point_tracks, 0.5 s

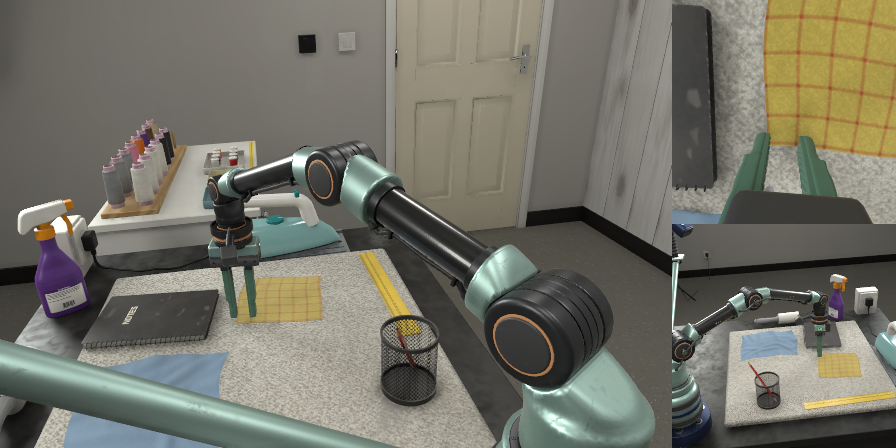R -167 154 873, 4 91 41, 100 -5 2, 22. Camera 1293, -4 -91 -40
0: (234.0, 249.4, 0.824)
1: (230.4, 309.4, 0.872)
2: (254.0, 308.2, 0.873)

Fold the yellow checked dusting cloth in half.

0: (235.0, 256.1, 0.829)
1: (231.3, 315.3, 0.877)
2: (254.8, 314.2, 0.878)
